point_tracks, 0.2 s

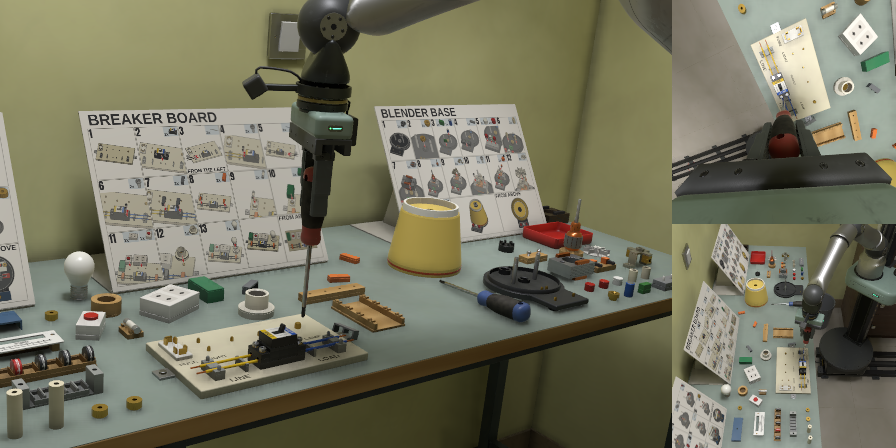R -29 -28 1108, -9 96 27, -33 -29 90, 33. Camera 500, 9 -96 -27
0: (320.7, 108.3, 1.076)
1: (319.0, 206.9, 1.085)
2: (306.4, 195.9, 1.132)

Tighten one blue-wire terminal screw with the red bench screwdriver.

0: (317.9, 119.8, 1.075)
1: (312.0, 214.8, 1.098)
2: (307.2, 210.4, 1.117)
